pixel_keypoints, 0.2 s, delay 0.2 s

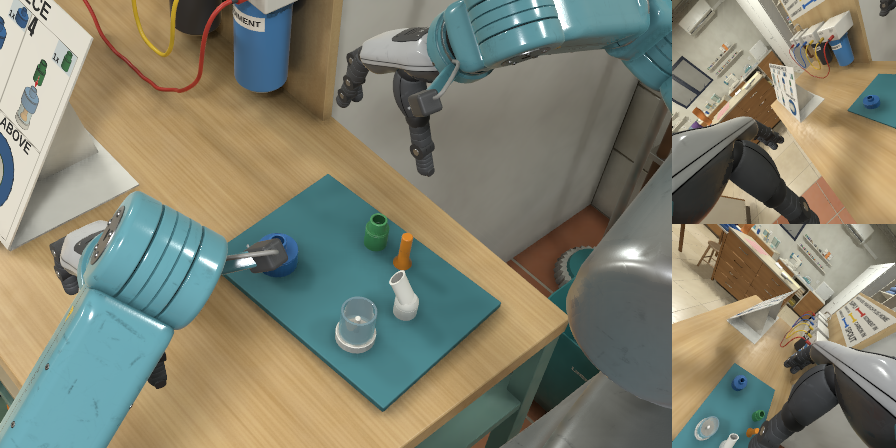R 48 -93 988, -8 66 74, -61 -62 49, 96, tips 15 -12 123, 21 106 124, 4 106 125. L -177 81 827, -8 66 74, 61 62 -49, 96, tips 15 12 123, 21 -106 124, 4 -106 125. Base. Camera 993, 8 -66 -74

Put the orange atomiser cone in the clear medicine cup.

R566222517583413519520322513t500512501i500489501m500488500 L276519522331714530267588521t500491501i500511501m500512500 B500500500
